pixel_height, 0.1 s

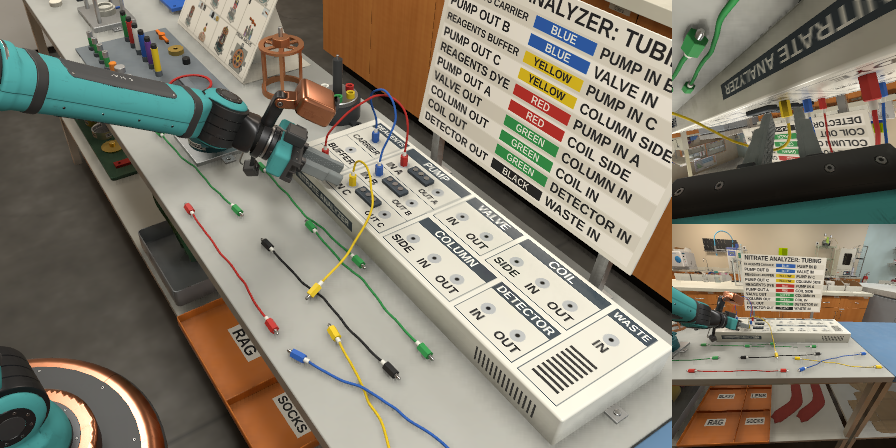R 1 681 937, 88 47 -4, 5 0 100, 24. Camera 769, 0 65 76, 100 0 0

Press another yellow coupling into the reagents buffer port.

R315168105500494509500
